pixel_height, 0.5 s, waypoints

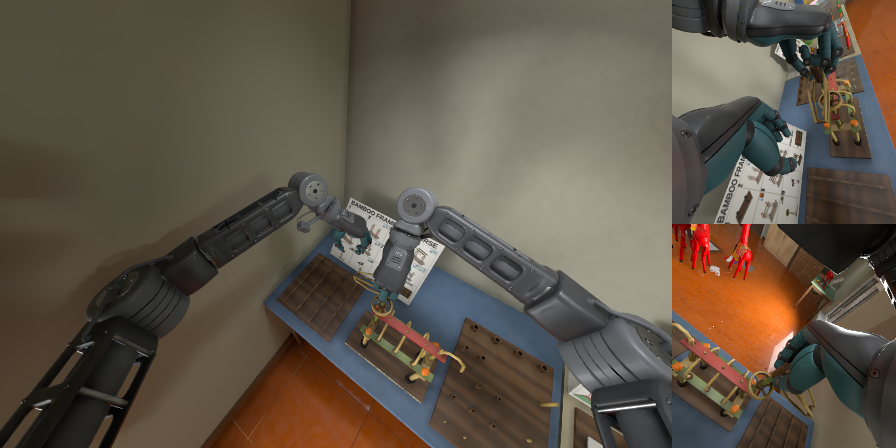R 129 517 227, 0 100 2, -47 2 -88, 11, tips 15 31 125, 24 56 126, 6 57 126, -10 42 58. L 40 524 357, 0 100 0, -99 0 10, 34, tips 15 -22 124, 24 -72 126, 7 -72 125, -10 -40 66. Base. Camera 926, 0 76 65, 100 0 0

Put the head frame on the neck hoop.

R387292401502496500489t500509498i499495498m500496498r500500500 L349247402t500500500i500500500m500499500r500500500 B500500500
